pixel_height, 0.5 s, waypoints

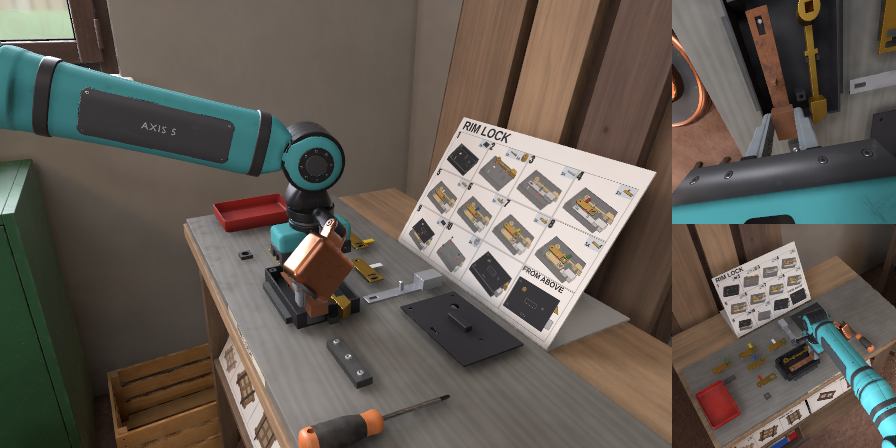R -37 410 647, 0 100 0, 90 0 43, 29. Camera 478, 0 41 91, 100 0 0

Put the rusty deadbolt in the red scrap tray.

R311284084500500500471
